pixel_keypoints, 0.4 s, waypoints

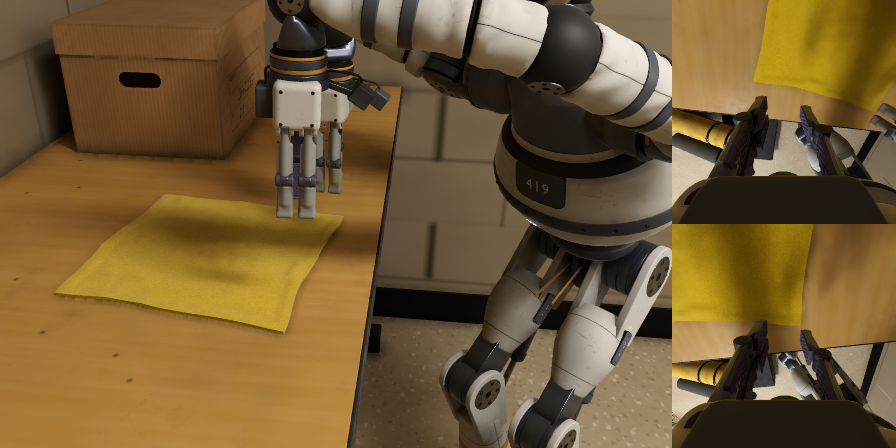R -7 -77 1021, 0 89 46, 25 -45 86, 42. L -47 -36 800, -4 88 47, -1 -47 88, 42. Camera 494, 0 -89 -46

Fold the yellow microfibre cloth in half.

R495341514489464514499440513 L440428511446542510431581512
